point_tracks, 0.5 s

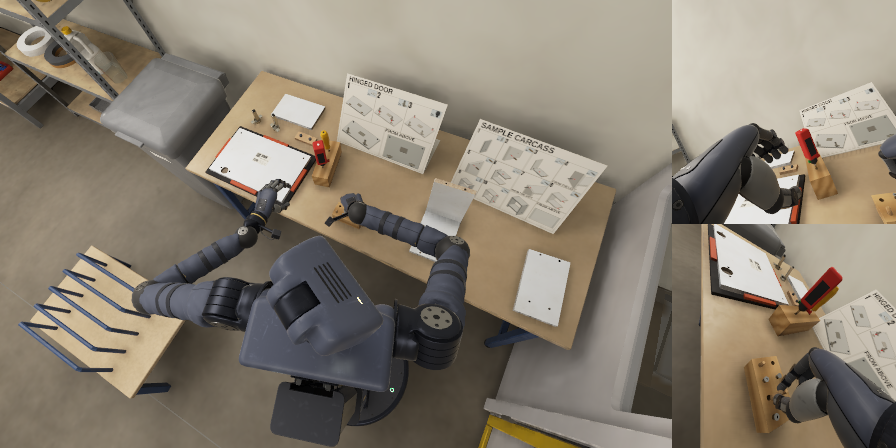R 52 -42 1325, 12 40 91, -31 -86 41, 0, tips 15 37 124, 16 56 126, 7 45 63, -10 42 56, -22 41 51. L -174 -100 1206, 48 -22 85, -3 96 26, 49, tips 15 -15 124, 21 -79 125, 4 -79 125, -12 -79 122, -28 -82 109. Base. Camera 1282, -11 -40 -91
0: (345.6, 197.7, 1.216)
1: (349.3, 214.2, 1.321)
2: (347.6, 209.9, 1.329)
3: (0.015, 0.037, 0.124)
4: (0.016, 0.056, 0.126)
5: (0.007, 0.045, 0.063)
6: (-0.010, 0.042, 0.056)
7: (-0.022, 0.041, 0.051)
10: (263.4, 200.0, 1.104)
11: (286.0, 204.2, 1.215)
12: (285.7, 184.8, 1.197)
13: (0.015, -0.015, 0.124)
14: (0.021, -0.079, 0.125)
15: (0.004, -0.079, 0.125)
16: (-0.012, -0.079, 0.122)
17: (-0.028, -0.082, 0.109)
base: (0.000, 0.000, 0.000)

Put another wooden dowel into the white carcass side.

0: (356.2, 200.0, 1.178)
1: (359.1, 216.1, 1.285)
2: (357.5, 211.4, 1.293)
3: (0.016, 0.046, 0.121)
4: (0.017, 0.047, 0.123)
6: (-0.010, 0.042, 0.057)
7: (-0.021, 0.042, 0.051)
10: (263.4, 200.1, 1.104)
11: (286.0, 204.2, 1.215)
12: (285.7, 184.8, 1.196)
base: (0.000, 0.000, 0.001)
